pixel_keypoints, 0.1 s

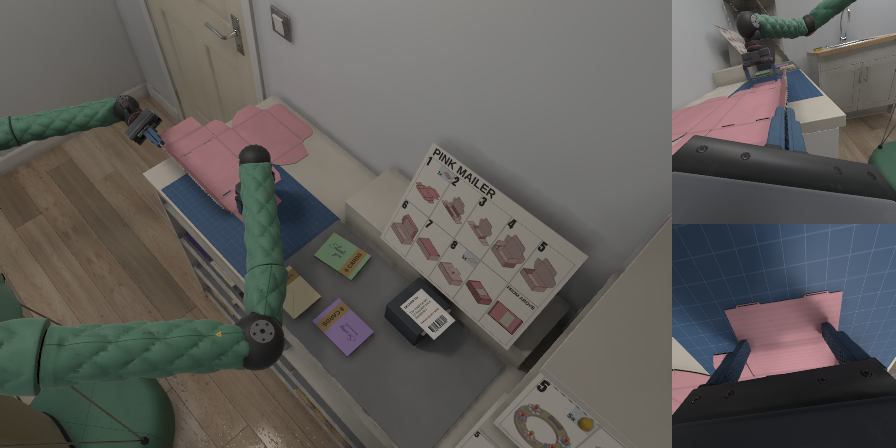R -241 -71 1538, -13 45 88, -68 61 -41, 100. L -564 -260 1637, 67 61 -41, -67 74 1, 2. Base. Camera 1253, 0 -56 -83

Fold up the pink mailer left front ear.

R419433504435447505403484502 L307344501325375500329371502 B500500500
